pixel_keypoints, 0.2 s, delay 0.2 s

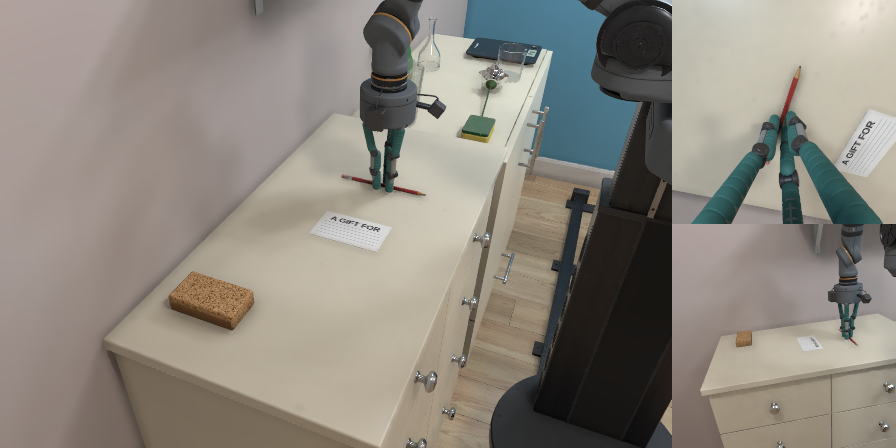R 94 -81 1136, 1 81 59, 59 47 -66, 14. Camera 622, 0 -81 -59

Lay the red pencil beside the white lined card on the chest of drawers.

R550354501539430504555445498
